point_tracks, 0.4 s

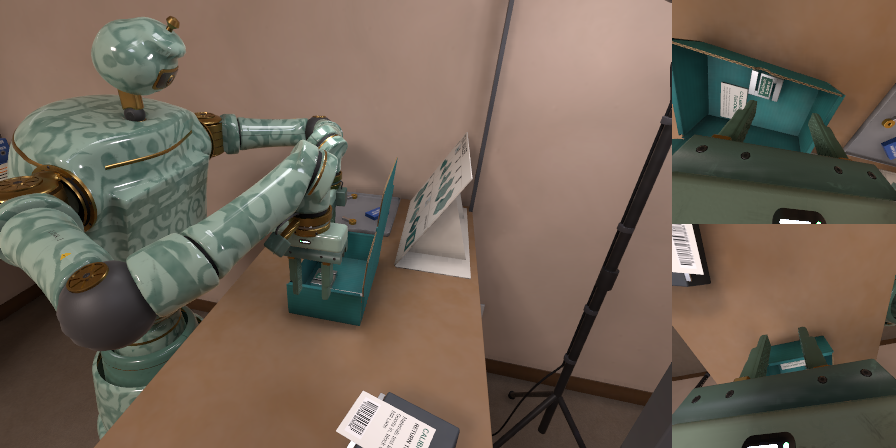R -41 109 636, 0 88 48, -96 -13 23, 40. L -21 19 904, 0 88 47, 19 -46 87, 73. Base. Camera 565, 0 -88 -47
0: (308.8, 225.4, 0.578)
1: (327.8, 290.2, 0.629)
2: (294.2, 284.2, 0.643)
10: (325.9, 184.4, 0.849)
11: (330.3, 221.9, 0.945)
12: (322.3, 240.3, 0.864)
base: (0.000, 0.000, 0.000)

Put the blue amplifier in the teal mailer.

0: (308.9, 225.3, 0.579)
1: (327.9, 290.1, 0.629)
2: (294.4, 284.1, 0.643)
10: (342.3, 165.0, 0.941)
11: (340.9, 200.6, 1.039)
12: (342.6, 215.9, 0.957)
